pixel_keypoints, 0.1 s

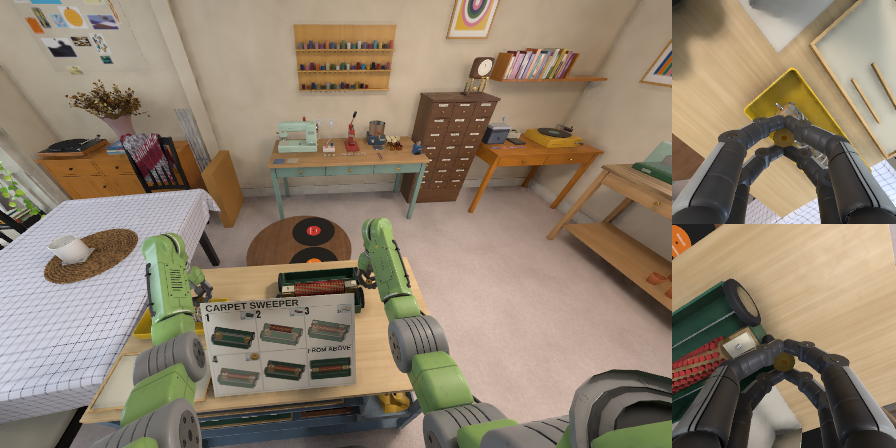R 122 213 831, 0 76 65, 94 23 -27, 0, tips 19 -6 146, 18 6 147, -18 6 147, -18 -5 147. L -465 259 769, 0 77 64, -60 52 -61, 0, tips 19 6 146, 18 -6 146, -18 -6 146, -18 6 146. Base. Camera 1703, 0 -76 -65

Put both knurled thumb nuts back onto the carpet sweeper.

R532551501526582499531582503t500506497i500489495m500489495r500512495 L370565537381600534385594535t500493497i500511495m500510495r500489495 B500500500
